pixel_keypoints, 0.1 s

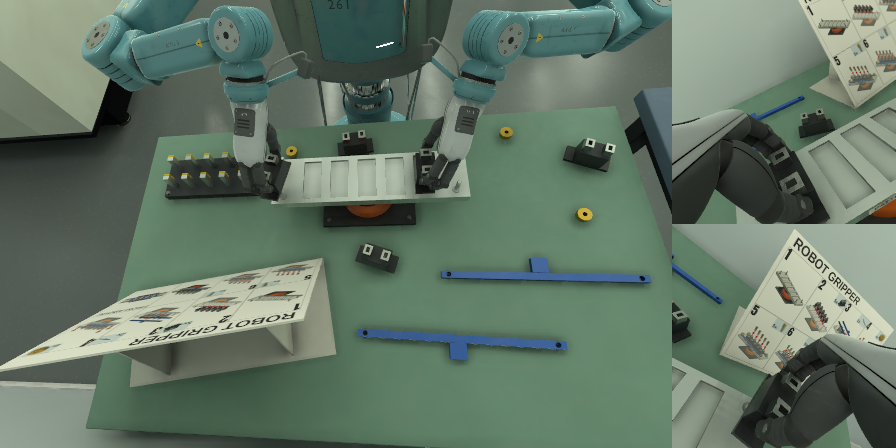R -119 -96 606, 12 36 92, -25 91 -33, 48, tips 15 15 124, 21 78 125, 4 78 125. L 169 -110 621, -23 34 91, 3 -93 36, 48, tips 15 -15 125, 21 -77 125, 4 -78 125. Base. Camera 678, -13 -36 -92

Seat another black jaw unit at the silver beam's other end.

R440353527460395520458433526t502527494i500482497m500490498 L625353500587393496590429504t502473494i500517496m500510498 B500500500
